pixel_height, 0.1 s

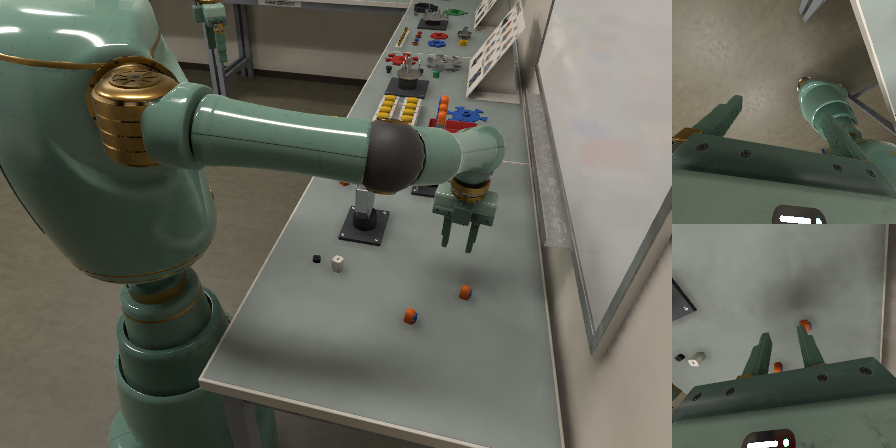R 241 605 718, 0 100 0, 92 0 -39, 36. L -315 407 1273, 0 100 0, 42 0 -91, 110. Base. Camera 711, 0 61 79, 100 0 0

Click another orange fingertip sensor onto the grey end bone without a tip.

R466265076500502499500 L216049304 B500500500
